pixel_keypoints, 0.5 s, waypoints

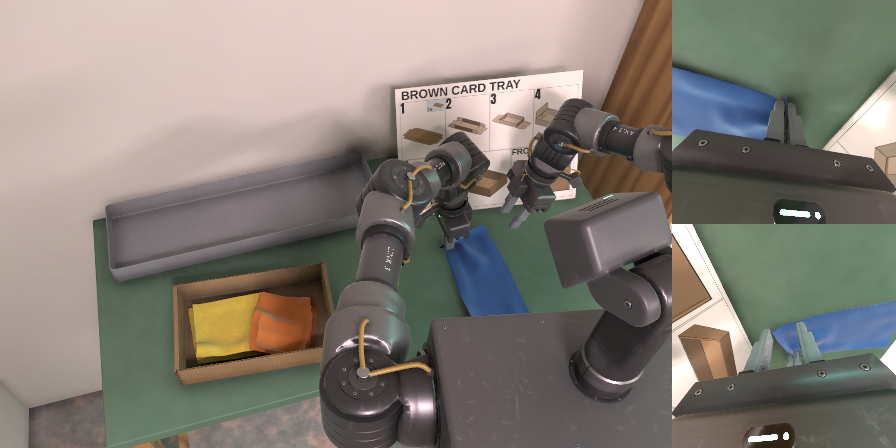R 387 -18 1439, -25 64 72, 26 76 -59, 34. L 252 41 1463, 9 62 78, -26 -74 63, 3. Base. Camera 1203, -2 -61 -79

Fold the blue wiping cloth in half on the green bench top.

R698430500 L613478500607521501613536498 B500500500
